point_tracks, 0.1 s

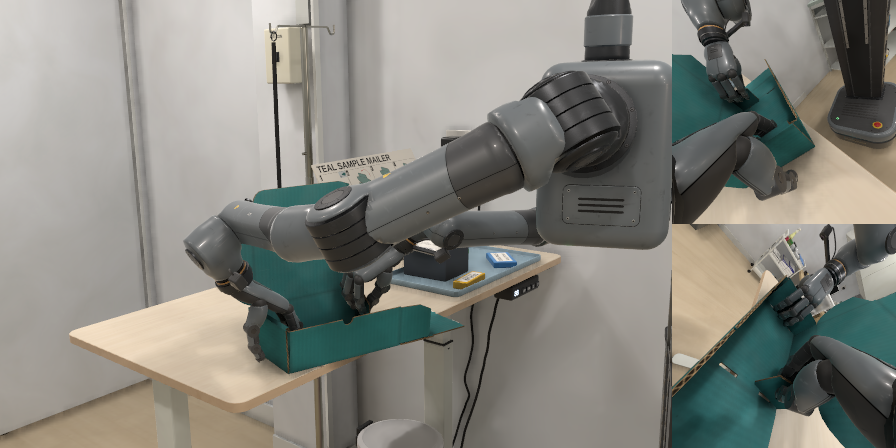R 55 161 1439, -13 86 50, -91 9 -40, 0, tips 15 39 122, 24 52 124, 6 52 123, -13 52 120. L -114 221 1286, -3 99 16, -82 7 -57, 48, tips 18 -27 122, 27 -88 125, 6 -95 125, -18 -105 122. Base. Camera 1392, -3 -98 -21
0: (372.9, 254.0, 1.379)
1: (367.9, 305.1, 1.443)
2: (358.6, 306.5, 1.435)
3: (0.015, 0.039, 0.122)
4: (0.024, 0.052, 0.124)
5: (0.006, 0.052, 0.123)
6: (-0.013, 0.052, 0.120)
10: (270.0, 283.1, 1.266)
11: (251.8, 353.9, 1.266)
12: (285.8, 347.3, 1.305)
13: (0.018, -0.027, 0.122)
14: (0.027, -0.088, 0.125)
15: (0.006, -0.095, 0.125)
16: (-0.018, -0.105, 0.122)
base: (0.000, 0.000, 0.000)

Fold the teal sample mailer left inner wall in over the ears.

0: (372.5, 262.1, 1.385)
1: (369.1, 313.1, 1.448)
2: (359.8, 314.7, 1.440)
3: (0.022, 0.071, 0.106)
4: (0.022, 0.030, 0.113)
5: (0.006, 0.044, 0.119)
6: (-0.013, 0.049, 0.119)
10: (268.6, 284.2, 1.268)
11: (262.6, 352.6, 1.282)
12: (276.8, 349.3, 1.298)
13: (0.020, -0.053, 0.112)
14: (0.026, -0.069, 0.124)
15: (0.006, -0.086, 0.125)
16: (-0.018, -0.101, 0.122)
